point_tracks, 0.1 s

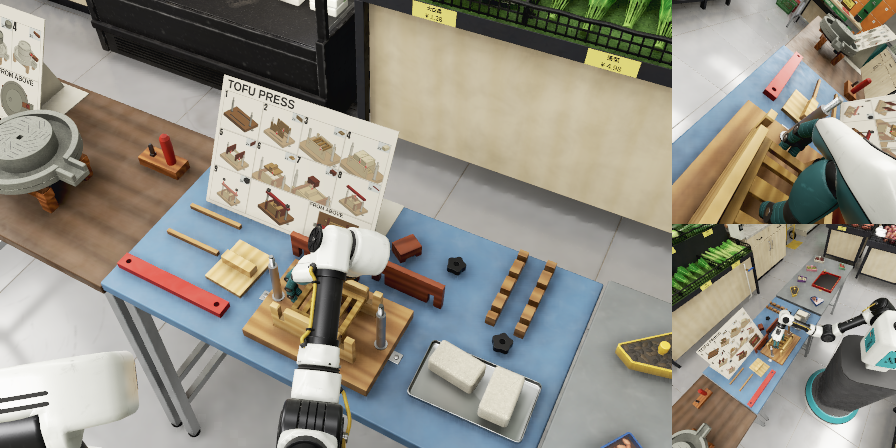R -43 151 1383, 4 66 75, -88 -33 34, 62, tips 16 9 125, 24 86 126, 6 85 125, -10 43 56, -22 42 51. Base. Camera 1228, -4 -65 -76
0: (308.8, 262.6, 1.293)
1: (331.4, 308.7, 1.370)
2: (294.7, 293.0, 1.397)
3: (0.016, 0.009, 0.125)
4: (0.024, 0.086, 0.126)
5: (0.006, 0.085, 0.125)
6: (-0.010, 0.043, 0.056)
7: (-0.022, 0.042, 0.051)
base: (0.000, 0.000, 0.000)

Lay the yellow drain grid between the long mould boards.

0: (308.7, 271.3, 1.308)
1: (329.0, 313.6, 1.388)
2: (299.2, 300.9, 1.411)
3: (0.017, 0.039, 0.120)
4: (0.023, 0.071, 0.125)
5: (0.006, 0.069, 0.123)
6: (-0.011, 0.043, 0.056)
7: (-0.022, 0.042, 0.050)
